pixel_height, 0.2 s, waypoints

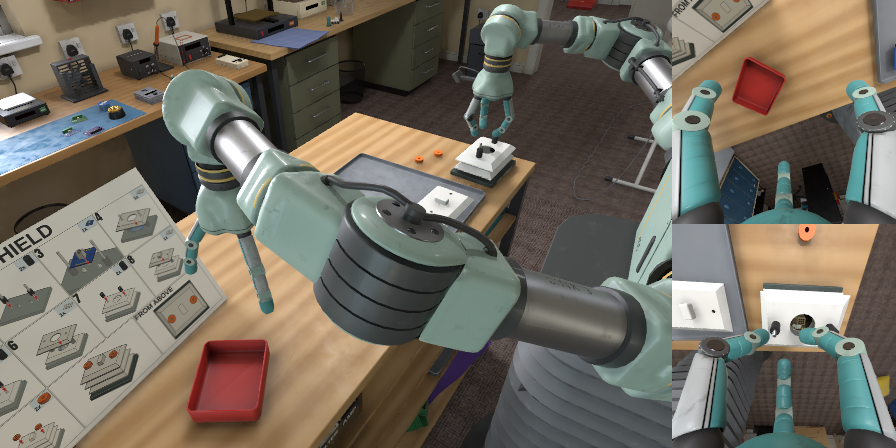R 348 519 1008, -1 100 -1, 92 1 38, 40, tips 0 -28 146, 24 14 147, -24 14 146. L -150 435 455, 0 100 0, 54 0 84, 142, tips 0 82 147, 71 -41 147, -71 -41 147. Base. Camera 655, -3 62 78, 100 5 0

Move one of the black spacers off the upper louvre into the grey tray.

R495120135501460499501t500500500i501500499m499500500 L246265220500500500500 B500500500
